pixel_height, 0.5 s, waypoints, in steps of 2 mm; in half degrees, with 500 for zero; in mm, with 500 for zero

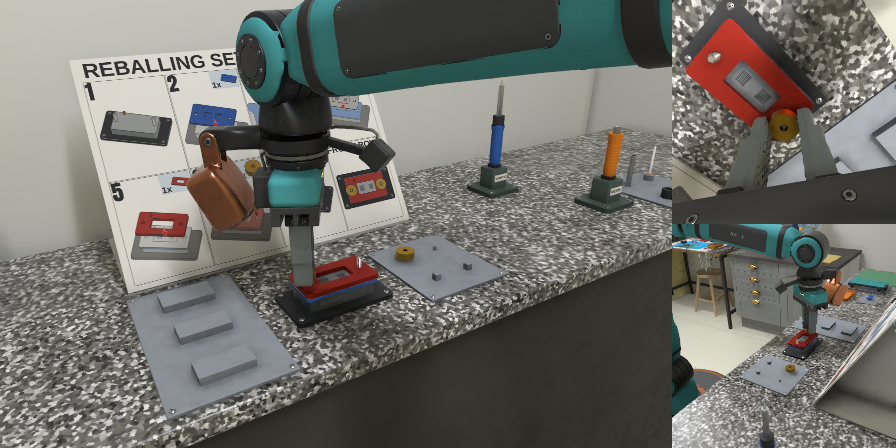R -44 271 507, 0 100 0, -2 0 -100, 24. Camera 1228, -1 40 92, 100 3 0

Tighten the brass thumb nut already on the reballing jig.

R303266479501633500476
